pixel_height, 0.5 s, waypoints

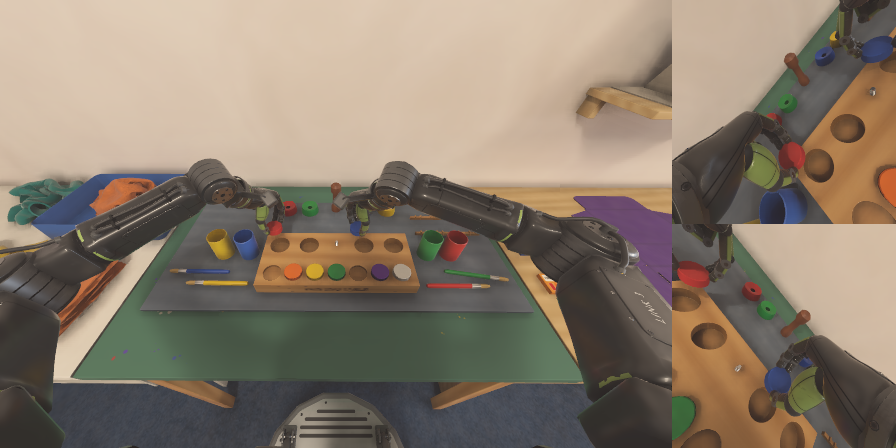R 60 433 428, 0 100 -2, -34 2 94, 34, tips 16 20 124, 24 69 125, 6 70 125, -10 42 56, -22 42 51. L -172 433 431, 0 100 -2, -35 -2 -94, 34, tips 15 -20 124, 24 -70 126, 6 -68 125, -10 -42 56, -22 -42 51. Base. Head 0 45. Camera 531, 0 71 71, 100 0 0

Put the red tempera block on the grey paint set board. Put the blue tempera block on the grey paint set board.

R355220044501500500485t501518496i498490498m500491497r499500500l500500500 L278218046501499499485t502480495i498512497m500506498r500500500l500500500 B500500500 E499500
